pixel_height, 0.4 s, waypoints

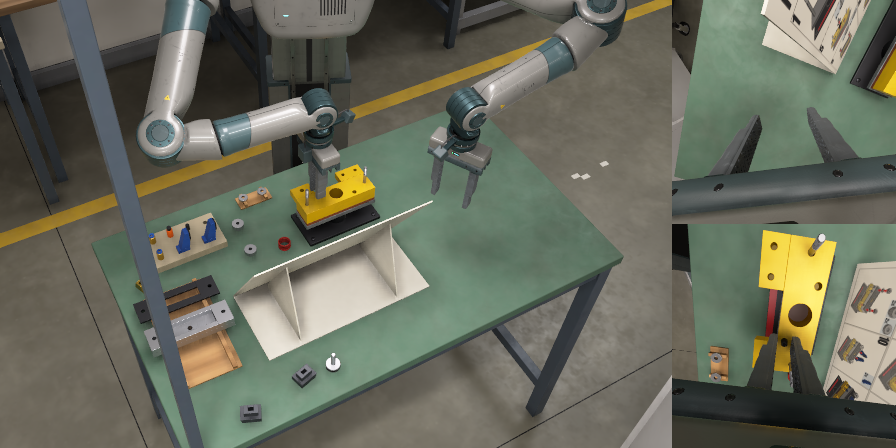R -17 1394 1274, -1 100 0, 47 1 -88, 20. L 289 1319 1195, 0 100 0, -85 0 53, 68. Base. Camera 1506, 1 77 64, 100 -2 0

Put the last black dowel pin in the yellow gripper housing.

R301170183500503500500 L450194187 B500500500
